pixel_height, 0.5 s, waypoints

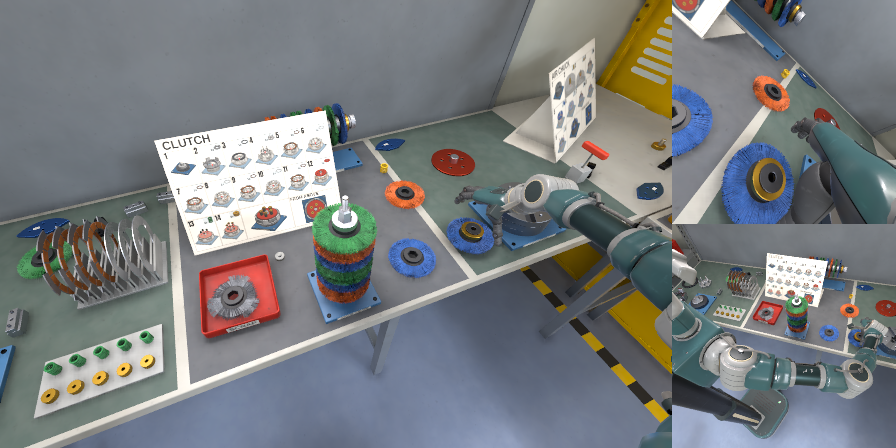R 363 614 542, 3 100 4, -38 -2 93, 96, tips 15 -30 112, 21 124 113, 4 124 114, -12 124 110, -29 119 91. Base. Head -3 49. Camera 691, 0 75 66, 100 0 0

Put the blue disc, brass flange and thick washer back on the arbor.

R470230041t500500499i500501500r500500500l500501499 B500500500
